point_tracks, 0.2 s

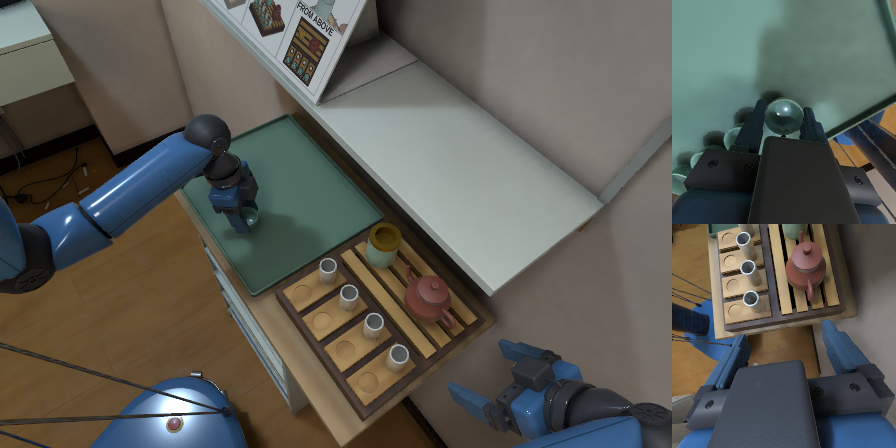R 209 208 615, -42 -1 91, 81 -47 36, 94. L -185 -14 901, 12 58 80, -17 81 -56, 45. Base. Camera 778, 5 -56 -83
0: (558.6, 403.8, 0.506)
1: (454.9, 395.1, 0.594)
2: (510.2, 347.5, 0.636)
10: (226.7, 177.7, 0.804)
11: (240.7, 229.3, 0.883)
12: (249.6, 203.9, 0.919)
base: (0.000, 0.000, 0.000)

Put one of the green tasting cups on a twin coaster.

0: (558.5, 404.0, 0.506)
1: (454.8, 395.2, 0.594)
2: (510.1, 347.6, 0.636)
10: (223.5, 172.7, 0.785)
11: (238.3, 225.4, 0.864)
12: (247.2, 200.4, 0.900)
base: (0.000, 0.000, 0.001)
